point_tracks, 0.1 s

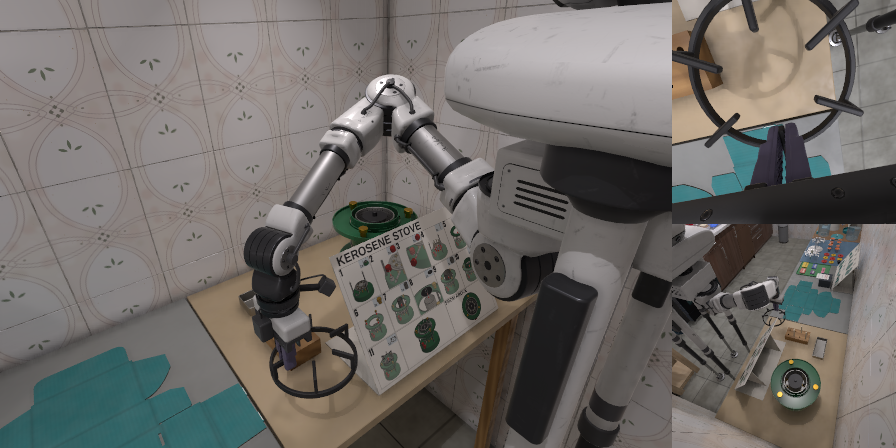R -86 240 671, 5 89 45, 59 34 -73, 5. Base. Camera 671, -5 -89 -45
0: (278.8, 305.0, 0.617)
1: (283.2, 354.2, 0.681)
2: (290.3, 362.8, 0.662)
base: (0.000, 0.000, 0.000)

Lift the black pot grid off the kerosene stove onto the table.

0: (280.9, 321.7, 0.632)
1: (286.0, 369.1, 0.695)
2: (291.5, 376.0, 0.680)
